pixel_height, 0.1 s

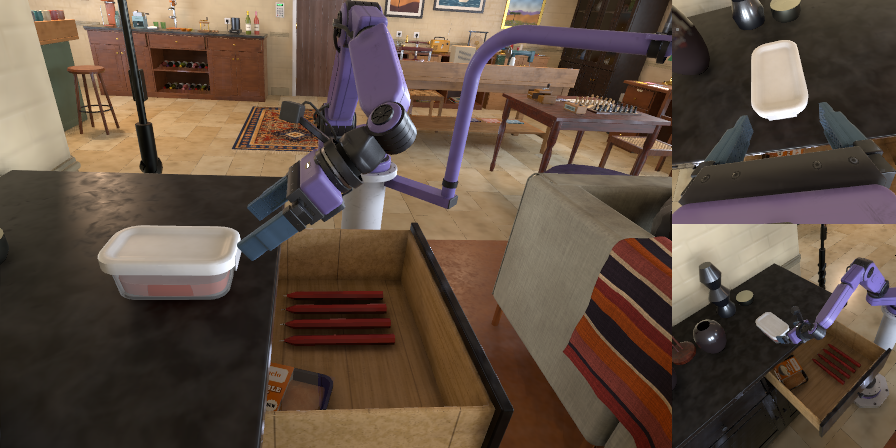R -92 264 465, -77 64 -6, -7 0 100, 94. Camera 594, 3 48 88, 100 -6 0

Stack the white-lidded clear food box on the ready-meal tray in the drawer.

R255241308500501508500
